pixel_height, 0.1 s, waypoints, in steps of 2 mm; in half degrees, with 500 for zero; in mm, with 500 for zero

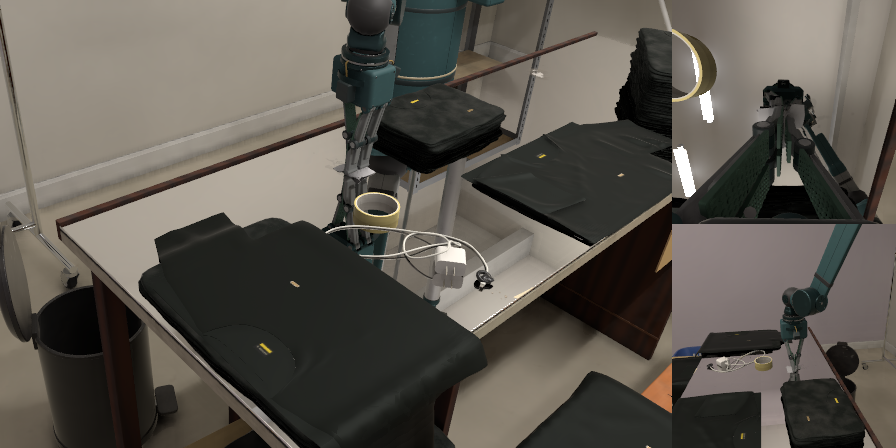R 88 698 1285, 0 100 1, -69 -1 73, 2. Camera 1471, 4 55 83, 100 -7 0

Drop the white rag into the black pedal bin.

R354161386499501499498
